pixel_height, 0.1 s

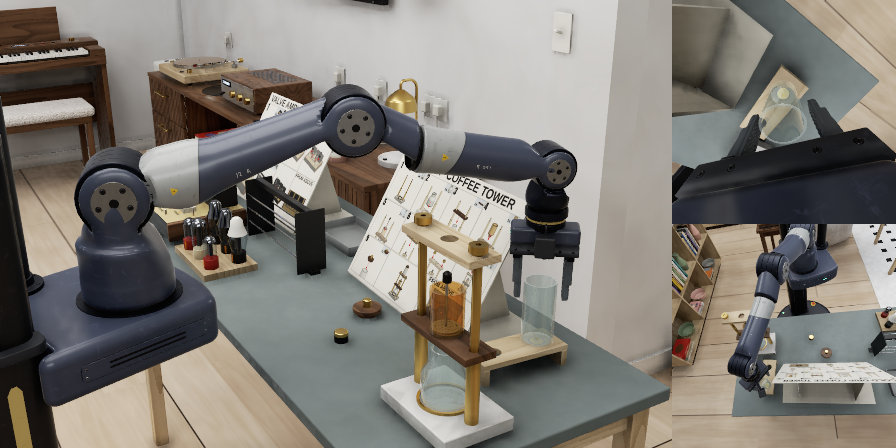R 335 625 1290, 0 100 0, 98 0 -21, 68. Base. Camera 762, -1 36 93, 100 2 0

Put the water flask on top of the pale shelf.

R540289137500500500500 B500500500
